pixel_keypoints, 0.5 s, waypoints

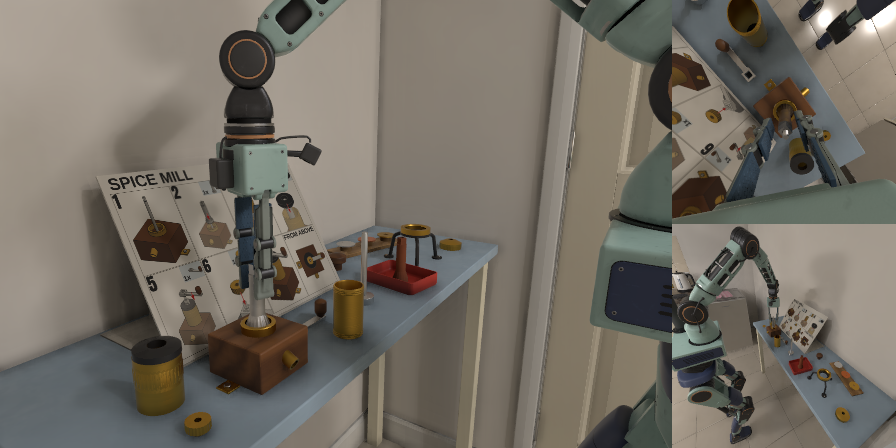R -110 73 637, 0 97 23, 56 19 -81, 38. Base. Camera 357, 1 -97 -23

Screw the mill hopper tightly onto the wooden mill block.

R411376474404505477425519473 B500500500
